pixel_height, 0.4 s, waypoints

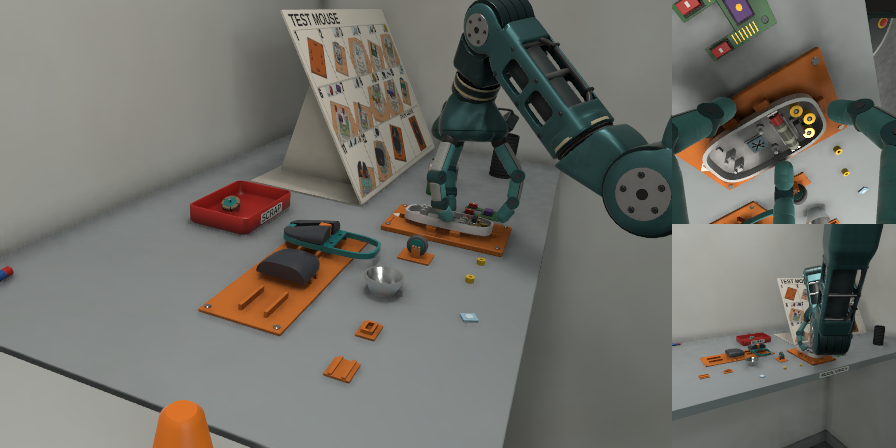R 199 272 759, 6 97 -23, 16 -23 -96, 78, tips 0 -54 152, 43 25 152, -32 19 152. Base. Camera 307, 3 38 93, 100 -8 0

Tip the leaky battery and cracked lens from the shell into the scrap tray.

R463210033499500499493t500493500i500500500m505497501 B500500500
